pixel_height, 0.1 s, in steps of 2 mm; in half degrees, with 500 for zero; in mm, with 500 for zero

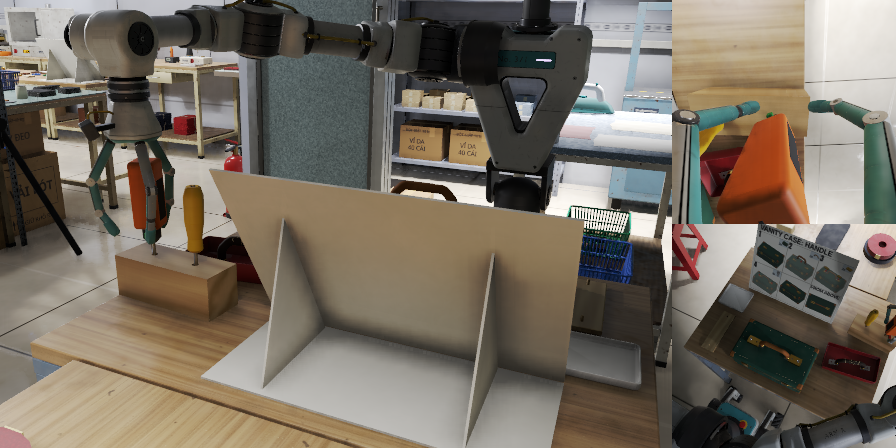R -304 327 925, 0 100 0, -53 0 84, 72, tips 0 -42 199, 36 21 200, -37 22 199. Camera 1222, 0 32 95, 100 -1 0

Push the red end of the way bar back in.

R143228447500500500500t500500500i500500500m500500500
